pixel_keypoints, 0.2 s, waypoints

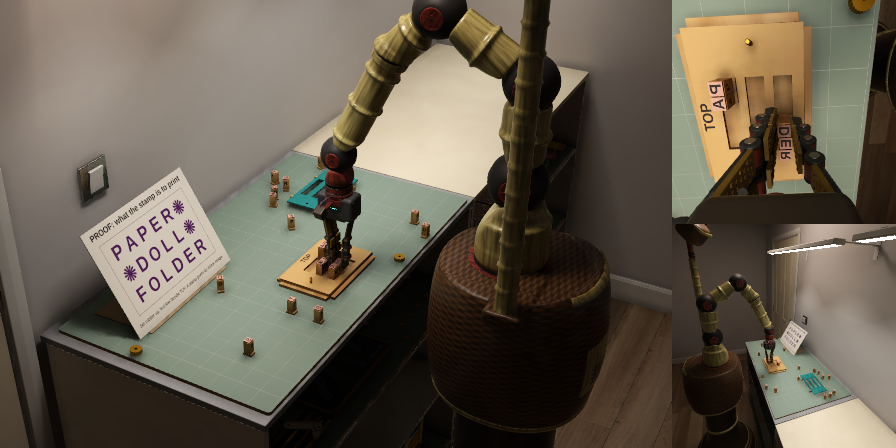R 9 82 2326, 1 86 51, 86 25 -44, 15. Base. Camera 2228, 0 -86 -51

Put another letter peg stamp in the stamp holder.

R502485500493546501512555498 B500500500
